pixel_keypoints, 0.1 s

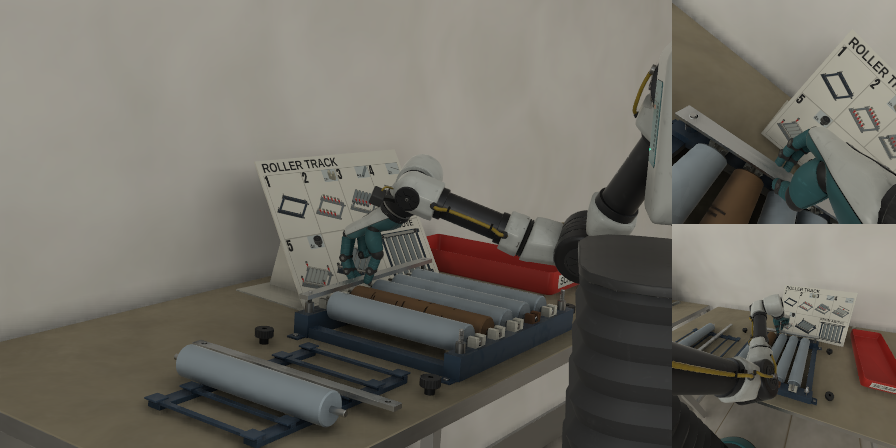R 45 96 1871, -6 98 18, -79 -16 60, 13, tips 14 32 124, 23 60 125, 5 60 125, -10 42 56, -22 42 51. Base. Camera 532, 5 -98 -19

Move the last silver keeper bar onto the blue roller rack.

R528475499528572501519569497t507546472i496476489m499475486r500500500l500500500 B500500500
